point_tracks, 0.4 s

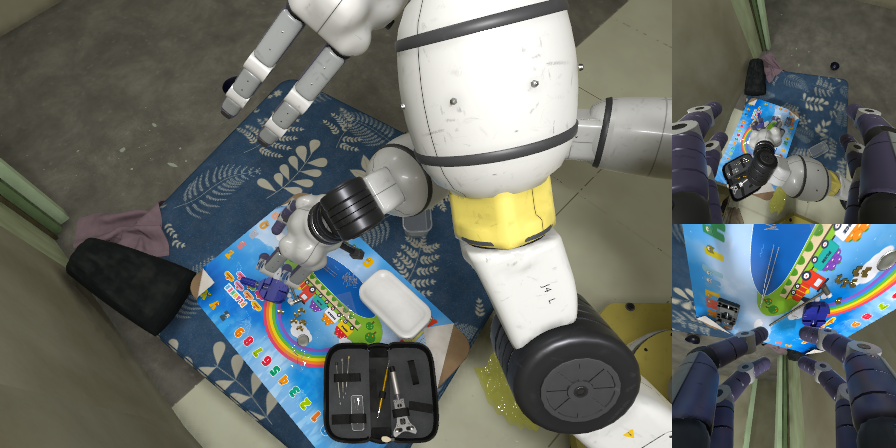R -121 57 1096, -44 24 86, -32 86 -41, 50, tips 29 -38 235, 29 37 234, -29 37 234, -29 -37 235. L -55 -230 669, -43 17 89, 47 -79 38, 202, tips 29 117 235, 29 -117 235, -29 -117 235, -29 117 235. Camera 1454, -9 -46 -88
0: (302.2, 236.2, 0.993)
1: (287.7, 234.5, 1.110)
2: (276.6, 261.2, 1.082)
3: (0.029, -0.038, 0.235)
4: (0.029, 0.037, 0.234)
5: (-0.029, 0.037, 0.234)
6: (-0.029, -0.037, 0.235)
10: (332.4, 10.6, 0.563)
11: (333.2, 9.8, 0.711)
12: (253.3, 115.0, 0.626)
13: (0.029, 0.117, 0.235)
14: (0.029, -0.117, 0.235)
15: (-0.029, -0.117, 0.235)
16: (-0.029, 0.117, 0.235)

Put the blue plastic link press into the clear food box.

0: (276.4, 263.8, 0.980)
1: (263.1, 259.0, 1.096)
2: (251.1, 286.7, 1.067)
4: (0.029, 0.037, 0.235)
5: (-0.029, 0.037, 0.235)
10: (332.3, 11.2, 0.563)
11: (333.0, 9.7, 0.711)
12: (252.9, 115.2, 0.627)
